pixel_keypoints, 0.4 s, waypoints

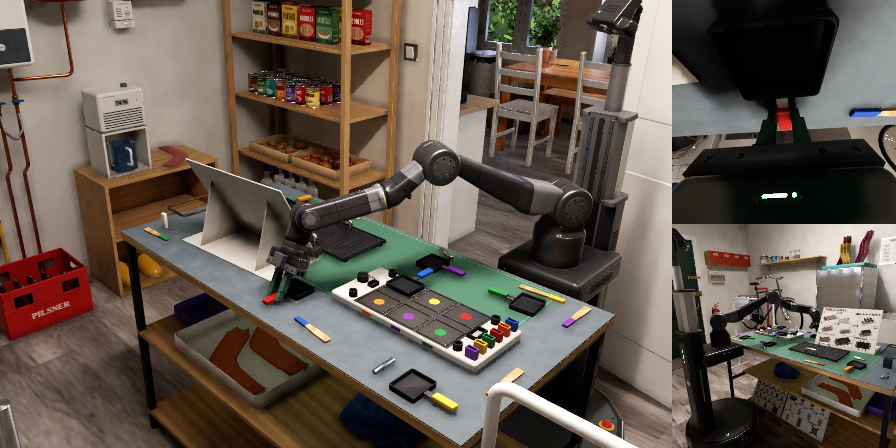R -161 190 1690, -35 94 2, 72 29 -63, 19. Base. Camera 875, 1 -92 -40

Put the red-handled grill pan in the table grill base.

R455533496437594492442598499
